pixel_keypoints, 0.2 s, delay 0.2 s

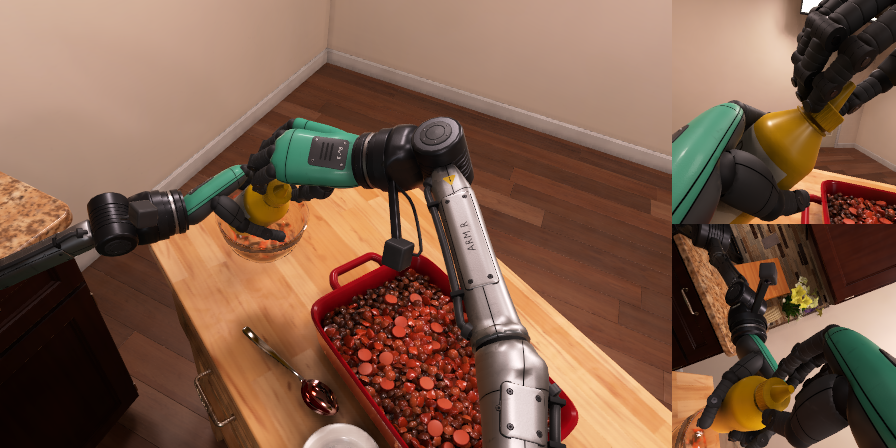R -74 -46 589, -44 18 88, -88 -28 -38, 24, tips 16 22 124, 21 63 126, 5 58 125, -12 54 122, -28 56 109. L -74 -14 667, 84 42 35, -36 91 -21, 35, tips 16 -16 126, 25 -75 127, 5 -56 117, -13 -56 117, -37 -79 112. Camera 675, 9 -69 -71

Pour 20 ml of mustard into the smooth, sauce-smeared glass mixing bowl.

R477404500449447496430444505t503540484i499474489m500489495r500500500l500500500 L376407510436507494452474494t495477497i500505500m500510492r502510493l503507501
